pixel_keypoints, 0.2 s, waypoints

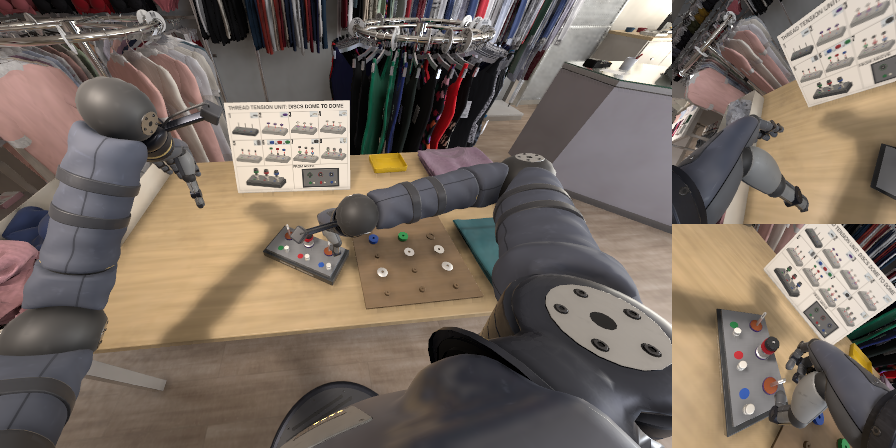R -17 50 589, 0 67 74, -39 -68 62, 21, tips 17 22 107, 17 72 108, 6 44 74, -10 40 66, -21 39 59. L -305 -83 491, 0 67 74, 47 65 -59, 96, tips 15 12 123, 21 -106 124, 4 -106 125, -13 -107 122, -28 -104 102. Base. Camera 545, 0 -67 -74

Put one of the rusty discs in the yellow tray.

R491479505496538500489518508t500500500i500500500m500500500r500500500l500500500 L330363500 B500500500
